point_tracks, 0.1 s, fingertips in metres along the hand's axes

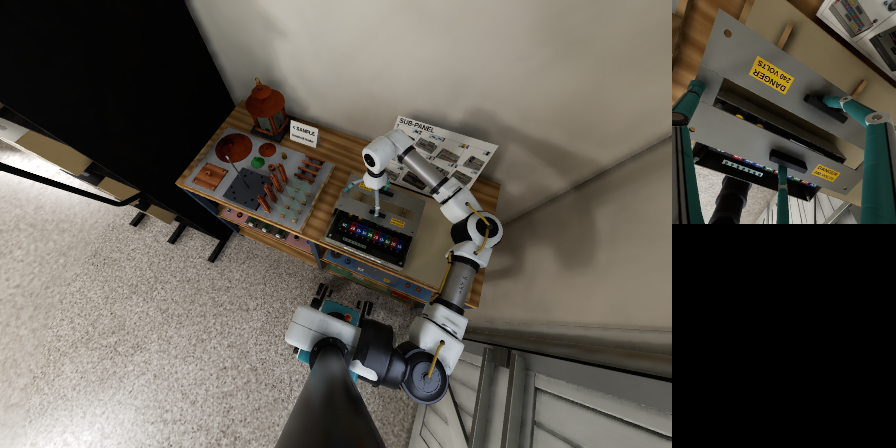R 156 -101 954, 9 39 92, 92 32 -23, 167, tips 0 -125 186, 65 34 199, -63 34 199. Base. Camera 988, 0 -37 -93
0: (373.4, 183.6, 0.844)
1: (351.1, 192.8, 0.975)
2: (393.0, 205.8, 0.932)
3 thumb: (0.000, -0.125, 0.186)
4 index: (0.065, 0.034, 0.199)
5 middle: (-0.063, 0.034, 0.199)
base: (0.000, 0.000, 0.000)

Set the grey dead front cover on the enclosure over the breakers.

0: (366.8, 199.8, 0.820)
1: (346.7, 207.9, 0.950)
2: (386.2, 220.7, 0.908)
4 index: (0.053, 0.031, 0.200)
5 middle: (-0.050, 0.032, 0.200)
